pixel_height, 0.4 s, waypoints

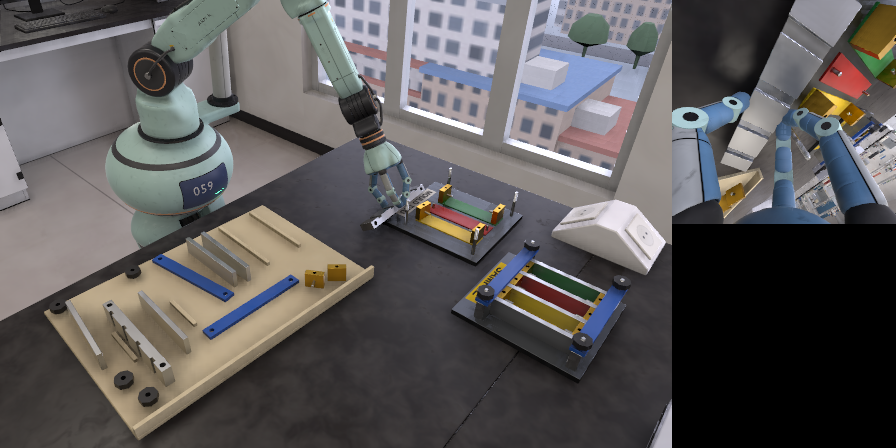R 155 686 1060, 41 84 -35, 64 -54 -55, 23, tips 0 -48 146, 5 2 146, -5 2 146. Base. Camera 733, 0 58 82, 100 0 0

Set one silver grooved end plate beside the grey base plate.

R392204050497501498508t500527494i473486477m527486477 B500500500
